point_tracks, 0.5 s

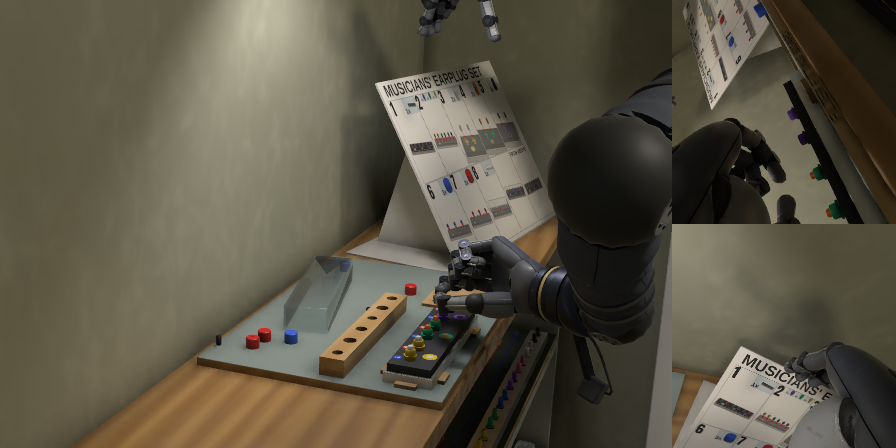R 172 -271 1383, -3 96 27, -74 -20 65, 96, tips 15 -12 123, 21 106 124, 4 106 125, -13 107 122, -28 104 102. L 108 78 1126, -98 7 19, -16 32 -94, 4, tips 17 -33 106, 18 -60 107, 7 -43 74, -10 -40 66, -21 -39 60. Camera 446, 3 -96 -27
0: (463.0, -59.9, 1.352)
1: (492.6, 32.5, 1.346)
2: (424.8, 26.5, 1.421)
3: (0.015, -0.012, 0.123)
4: (0.021, 0.106, 0.124)
5: (0.004, 0.106, 0.125)
6: (-0.013, 0.107, 0.122)
7: (-0.028, 0.104, 0.102)
10: (537.0, 285.6, 1.104)
11: (428.9, 296.0, 1.115)
12: (430.3, 288.0, 1.137)
13: (0.017, -0.033, 0.106)
14: (0.018, -0.060, 0.107)
15: (0.007, -0.043, 0.074)
16: (-0.010, -0.040, 0.066)
17: (-0.021, -0.039, 0.060)

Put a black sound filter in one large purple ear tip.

0: (462.5, -59.7, 1.352)
1: (492.1, 32.6, 1.346)
2: (424.4, 26.6, 1.421)
10: (511.9, 244.1, 1.074)
11: (405.4, 271.6, 1.099)
12: (408.8, 264.6, 1.121)
13: (0.017, -0.032, 0.107)
16: (-0.010, -0.040, 0.065)
17: (-0.021, -0.039, 0.059)
